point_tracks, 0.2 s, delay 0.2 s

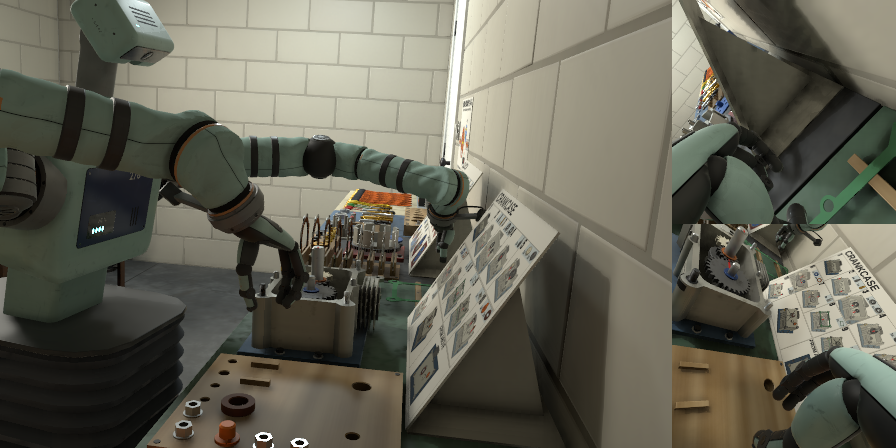R -82 91 728, -5 98 18, 79 -7 61, 30, tips 13 18 104, 17 60 105, 3 61 105. L 236 83 1329, -6 98 19, -13 18 -98, 21, tips 13 -16 91, 14 -63 92, 5 -36 62. Camera 1241, 6 -98 -18
0: (270.4, 200.0, 0.706)
1: (248.9, 301.0, 0.713)
2: (284.3, 295.1, 0.743)
3: (0.013, 0.018, 0.104)
4: (0.017, 0.060, 0.105)
5: (0.003, 0.061, 0.105)
10: (446.6, 206.9, 1.307)
11: (441.9, 262.6, 1.310)
12: (441.1, 258.2, 1.349)
13: (0.013, -0.016, 0.091)
14: (0.014, -0.063, 0.092)
15: (0.005, -0.036, 0.062)

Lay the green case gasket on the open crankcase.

0: (270.5, 200.2, 0.706)
1: (249.1, 301.2, 0.713)
2: (284.3, 295.3, 0.743)
10: (445.8, 213.1, 1.309)
11: (441.2, 268.8, 1.311)
12: (440.4, 264.2, 1.351)
13: (0.014, -0.016, 0.091)
